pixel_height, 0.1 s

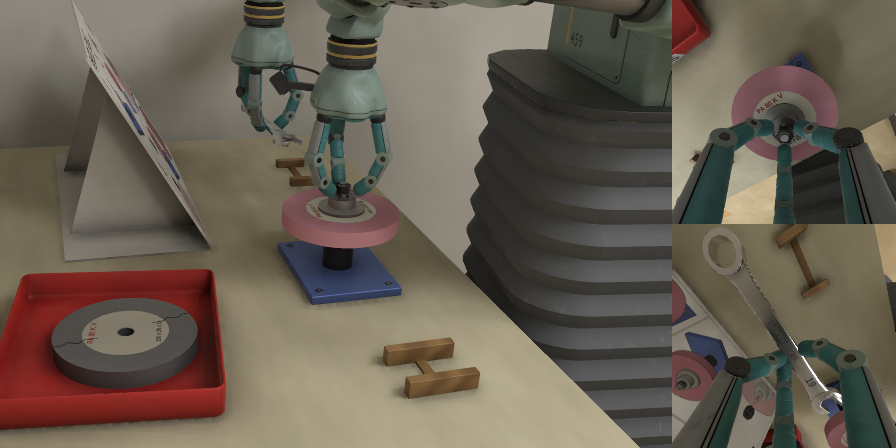R -92 369 1227, 0 100 0, 75 0 -66, 9, tips 0 -5 145, 24 12 146, -5 3 145. L 32 365 974, 0 100 0, -22 0 97, 27, tips 0 22 146, 19 -11 147, -19 -10 147. Base. Camera 493, 3 40 92, 100 -6 0

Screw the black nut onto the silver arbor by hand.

R261121124500500500506t500520486i470485482m527484476 L342181128499416501501t500500500i500500500m500500500 B500500500
